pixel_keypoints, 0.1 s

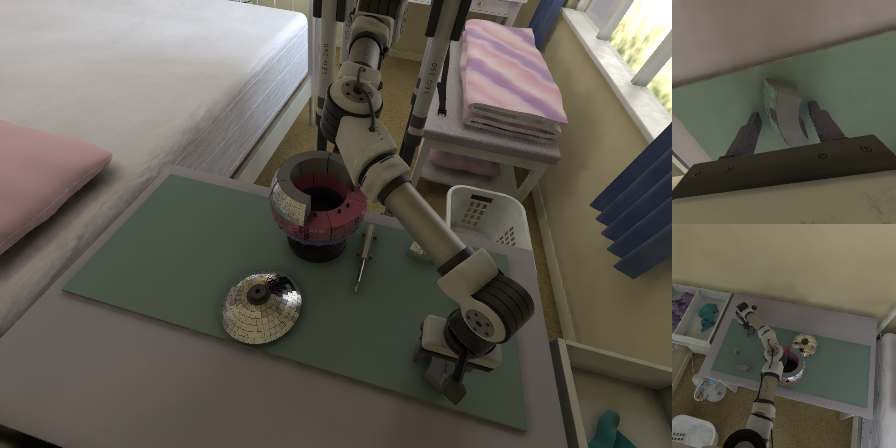R 184 247 561, -7 64 77, -96 -24 12, 66. Base. Camera 604, 7 -64 -76

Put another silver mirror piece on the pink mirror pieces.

R626669500623715501578695500 B500500500
